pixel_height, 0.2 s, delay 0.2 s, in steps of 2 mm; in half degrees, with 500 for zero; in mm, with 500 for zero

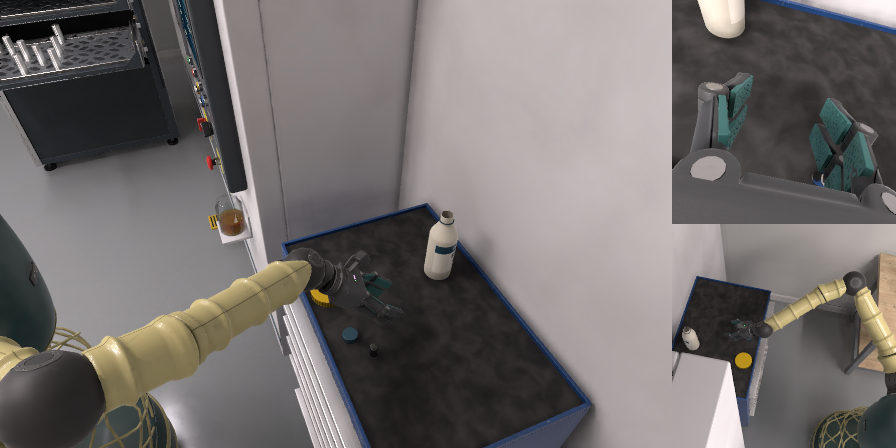R 96 845 654, 75 64 15, 19 0 -98, 72. Camera 1888, -1 68 73, 100 2 0

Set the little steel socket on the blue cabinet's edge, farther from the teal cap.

R378311522499503501500
